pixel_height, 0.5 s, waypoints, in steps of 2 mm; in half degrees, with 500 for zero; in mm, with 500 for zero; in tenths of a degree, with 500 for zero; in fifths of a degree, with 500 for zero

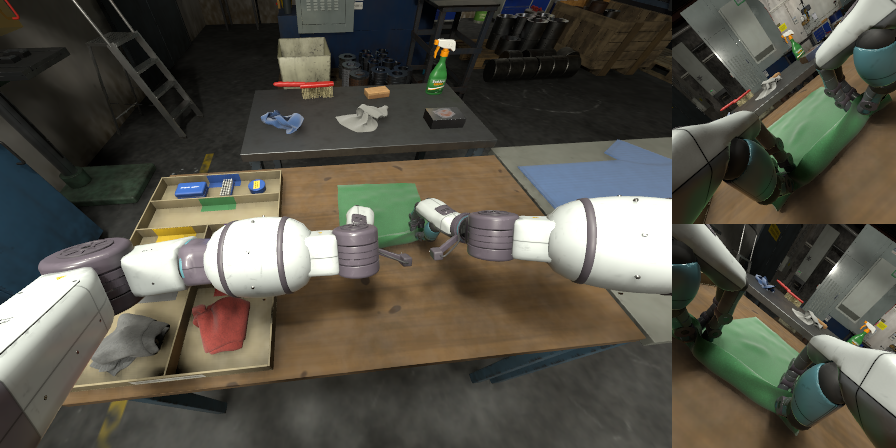R 235 569 439, -3 97 23, -27 -23 94, 0, tips 23 51 151, 29 73 155, 6 69 153. L 62 567 413, -2 97 23, -8 22 -97, 0, tips 21 -45 154, 35 -64 155, 5 -66 155. Base. Head -6 50. Camera 1408, 0 77 64, 100 0 0

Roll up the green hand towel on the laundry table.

R418228424493500499500t502520492i500481492m501495498 L357235425494500500500t504469487i494518492m501511494
